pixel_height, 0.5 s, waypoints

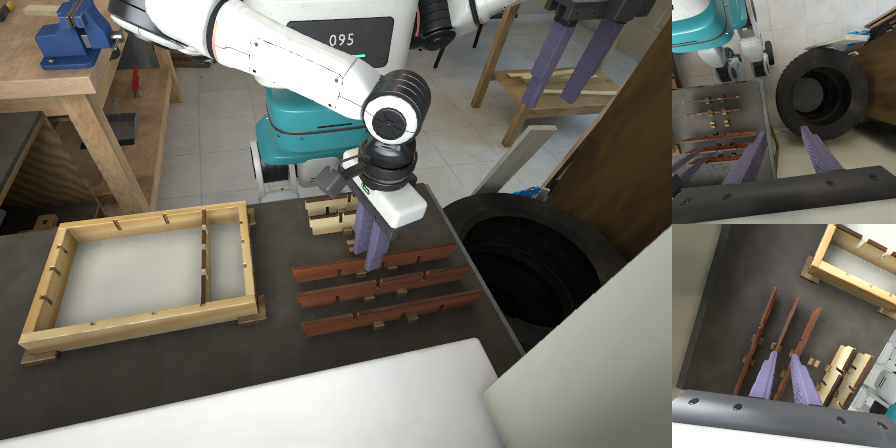R 73 461 345, -1 100 0, -46 -1 89, 25. L 352 277 528, 0 100 -1, 96 0 26, 63. Base. Camera 576, 4 75 66, 100 -5 0

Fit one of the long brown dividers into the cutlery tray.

R398260106499529499500 L550094298500500500500 B500500500
